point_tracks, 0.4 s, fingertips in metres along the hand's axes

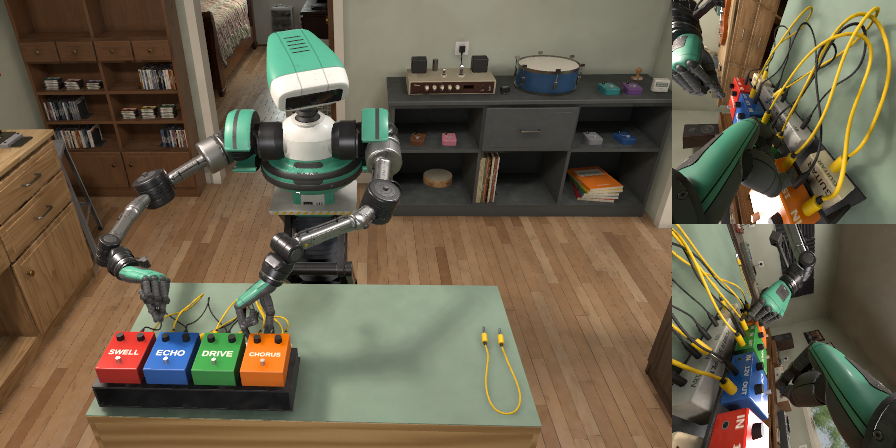R -402 211 1249, 26 92 -29, 89 -34 -31, 0, tips 8 45 123, 18 47 124, 6 43 74, -10 40 66, -22 39 59. L -184 260 1292, 14 99 4, 98 -14 -17, 13, tips 15 -27 124, 15 -67 125, 7 -43 69, -10 -40 62, -22 -39 56. Base. Camera 992, -3 -85 -53
0: (150.0, 265.9, 1.283)
1: (155.0, 316.9, 1.252)
2: (161.9, 314.4, 1.246)
3 thumb: (0.008, 0.045, 0.123)
4 index: (0.018, 0.047, 0.124)
5 middle: (0.006, 0.043, 0.074)
6 ring: (-0.010, 0.040, 0.066)
7 little: (-0.022, 0.039, 0.059)
10: (249.4, 283.3, 1.287)
11: (263.7, 332.8, 1.289)
12: (250.5, 334.2, 1.295)
13 thumb: (0.015, -0.027, 0.124)
14 index: (0.015, -0.067, 0.125)
15 middle: (0.007, -0.043, 0.069)
16 ring: (-0.010, -0.040, 0.062)
17 little: (-0.022, -0.039, 0.056)
base: (0.000, 0.000, 0.000)

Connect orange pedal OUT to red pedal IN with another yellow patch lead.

0: (156.7, 264.4, 1.293)
1: (159.4, 315.5, 1.261)
2: (166.5, 313.3, 1.256)
3 thumb: (0.015, 0.042, 0.124)
4 index: (0.016, 0.052, 0.125)
5 middle: (0.006, 0.043, 0.073)
7 little: (-0.021, 0.039, 0.059)
10: (249.8, 262.1, 1.277)
11: (261.5, 312.7, 1.279)
12: (247.9, 313.6, 1.283)
14 index: (0.015, -0.066, 0.125)
15 middle: (0.007, -0.044, 0.073)
16 ring: (-0.010, -0.040, 0.064)
17 little: (-0.021, -0.039, 0.058)
